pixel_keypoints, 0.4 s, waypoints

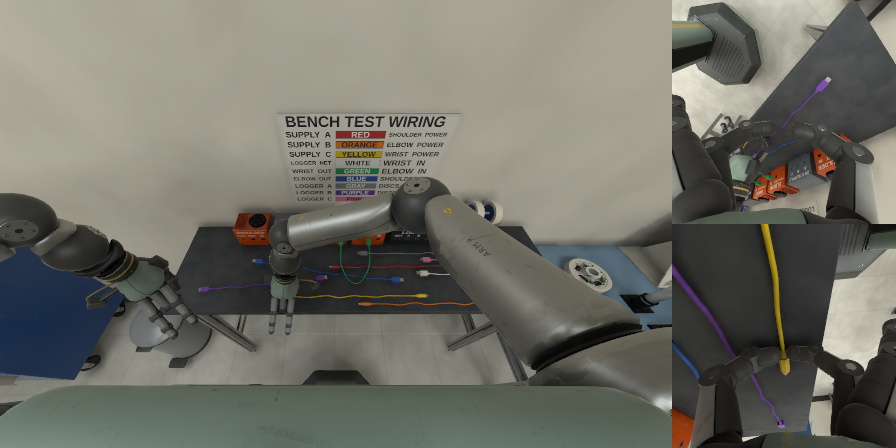R -162 236 715, -17 66 73, 0 74 -67, 4, tips 0 -12 128, 23 102 129, 0 10 130, -23 102 129. L -392 173 559, 17 57 80, -57 -61 55, 15, tips 0 17 129, 23 -103 129, 0 -16 131, -23 -102 129. Base. Head 0 51. Camera 706, 0 -63 -78

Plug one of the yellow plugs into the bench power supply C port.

R449582500449605496448612505t500505498i500498503m500491496r500498502 L301573499342595496343608503t500500500i500501500m500500500r500500500 B500500500 E500499
